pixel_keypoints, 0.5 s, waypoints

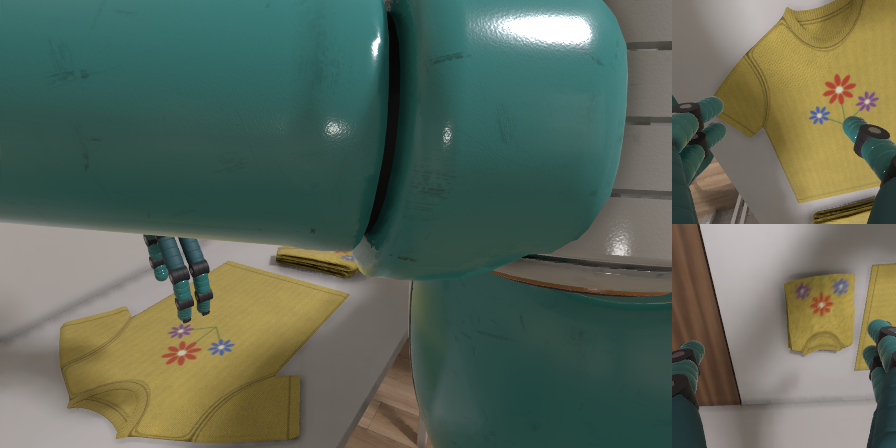R 94 -241 922, 1 93 37, -47 33 -82, 126, tips 0 -75 146, 12 74 147, -12 74 147. L -204 81 516, 1 93 37, -65 -28 71, 96, tips 0 57 145, 12 -56 147, -12 -56 147. Base. Camera 1229, -1 -93 -37

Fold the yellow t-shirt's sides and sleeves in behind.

R542258500 L305514461299628441350669492t500495500i500507500m500507500 B500500500
